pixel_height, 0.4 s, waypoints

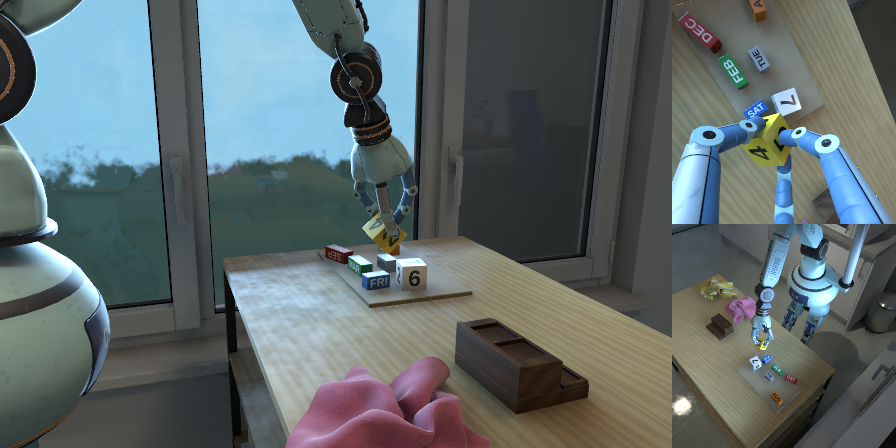R 95 213 889, 26 92 30, 76 -1 -64, 27, tips 0 -32 146, 2 1 142, -26 16 146. Base. Camera 352, 0 24 97, 100 0 0

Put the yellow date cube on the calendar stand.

R409224140495497515485t500513495i496497497m514486493 B500500500
